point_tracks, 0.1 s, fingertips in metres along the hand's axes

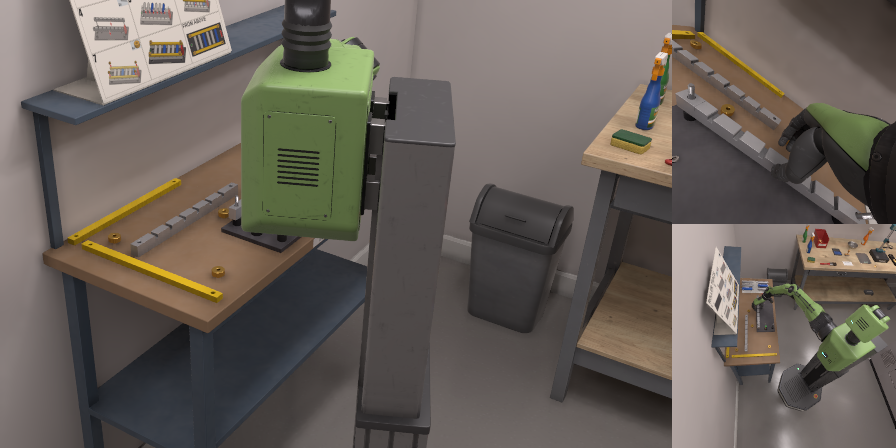R -143 -122 2031, -11 88 46, -91 -28 32, 30, tips 15 24 125, 21 70 125, 4 69 125, -12 70 122. Base. Camera 964, 5 -87 -49
0: (279.4, 125.9, 1.976)
1: (284.8, 175.0, 2.023)
2: (266.3, 169.6, 2.039)
3 thumb: (0.015, 0.024, 0.125)
4 index: (0.021, 0.070, 0.125)
5 middle: (0.004, 0.069, 0.125)
6 ring: (-0.012, 0.070, 0.122)
base: (0.000, 0.000, 0.000)

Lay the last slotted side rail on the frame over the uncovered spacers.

0: (264.3, 118.5, 1.967)
1: (272.0, 167.9, 2.014)
2: (253.2, 163.2, 2.030)
6 ring: (-0.012, 0.069, 0.122)
